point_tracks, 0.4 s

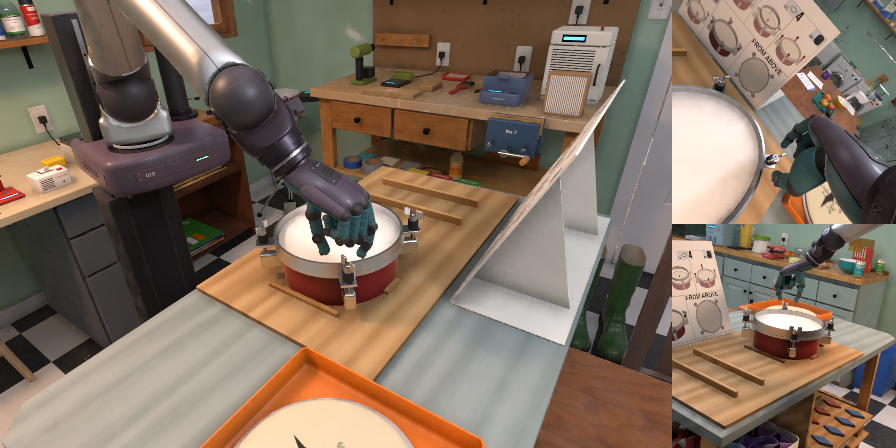R 10 33 612, 5 87 50, 96 10 -26, 22, tips 12 21 124, 16 73 125, 7 44 69, -10 42 60, -22 41 54. Base. Camera 469, -5 -86 -50
0: (338.2, 166.7, 0.552)
1: (327.4, 244.7, 0.618)
2: (356.5, 248.1, 0.607)
3: (0.012, 0.021, 0.124)
4: (0.016, 0.073, 0.125)
5: (0.007, 0.044, 0.069)
6: (-0.010, 0.042, 0.060)
7: (-0.022, 0.041, 0.054)
base: (0.000, 0.000, 0.000)

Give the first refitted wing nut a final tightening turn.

0: (322.2, 157.8, 0.563)
1: (312.0, 238.2, 0.622)
2: (343.0, 235.7, 0.624)
3: (0.014, 0.019, 0.124)
4: (0.016, 0.075, 0.125)
5: (0.007, 0.044, 0.074)
6: (-0.010, 0.039, 0.064)
7: (-0.021, 0.039, 0.059)
